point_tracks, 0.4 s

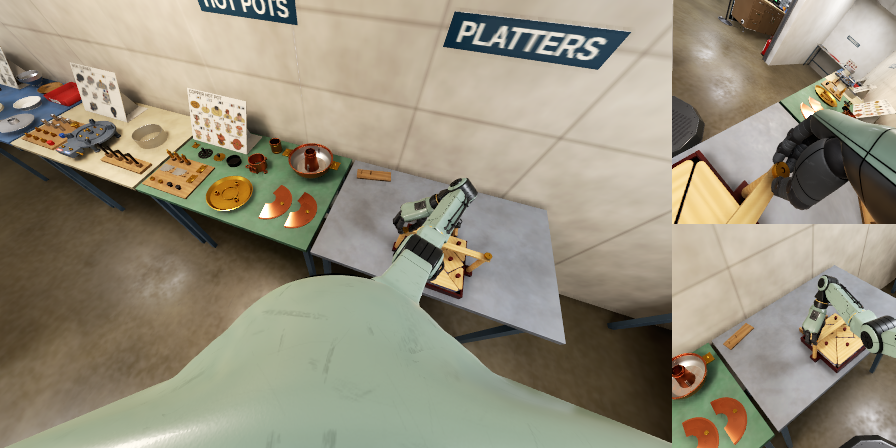R 290 21 926, 0 54 84, -99 -9 6, 16, tips 18 39 148, 32 74 150, 8 74 149, -13 51 67. Base. Camera 1792, 0 -54 -84
0: (413.8, 211.2, 0.825)
1: (409.6, 228.5, 0.925)
2: (400.7, 227.7, 0.927)
3: (0.018, 0.039, 0.148)
4: (0.032, 0.074, 0.150)
5: (0.008, 0.074, 0.149)
6: (-0.013, 0.051, 0.067)
base: (0.000, 0.000, 0.000)

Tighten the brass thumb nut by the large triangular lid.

0: (413.7, 211.6, 0.824)
1: (407.5, 229.4, 0.923)
2: (402.6, 227.2, 0.928)
3: (0.024, 0.071, 0.135)
4: (0.028, 0.056, 0.144)
5: (0.007, 0.059, 0.142)
6: (-0.013, 0.050, 0.068)
